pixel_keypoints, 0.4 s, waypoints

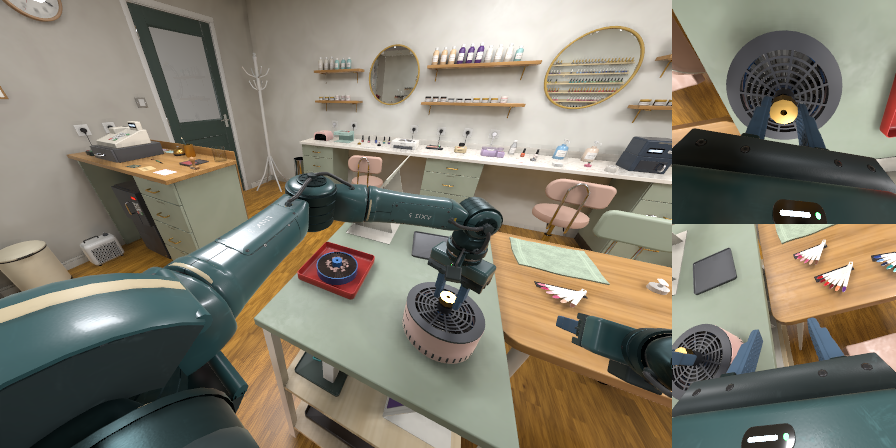R 436 185 382, 37 20 91, 88 25 -41, 62. L 256 168 511, 0 86 50, -62 -40 68, 34. Base. Head 39 30. Camera 528, 0 -86 -51

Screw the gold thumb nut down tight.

R818695498722644499786675501 L624545501596594513624622487 B500500500 E499500
